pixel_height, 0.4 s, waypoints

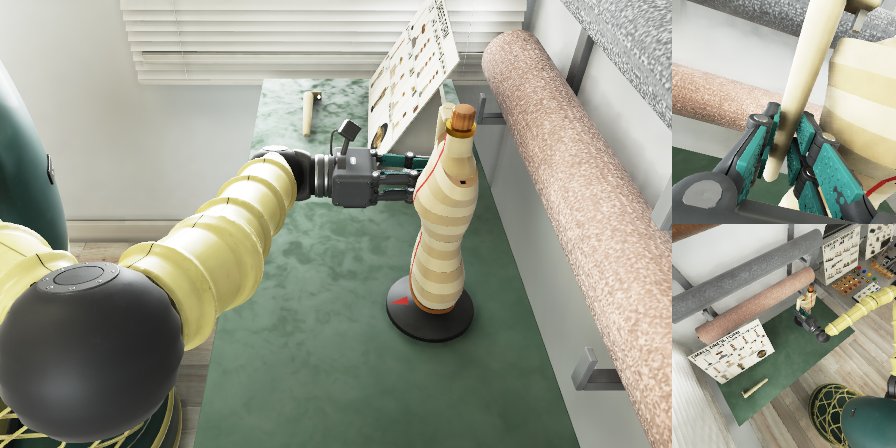R 144 498 669, 100 3 1, 1 0 -100, 19. Base. Camera 698, 0 66 75, 100 -1 0

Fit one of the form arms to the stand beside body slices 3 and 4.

R430179196500500500490 B500500500
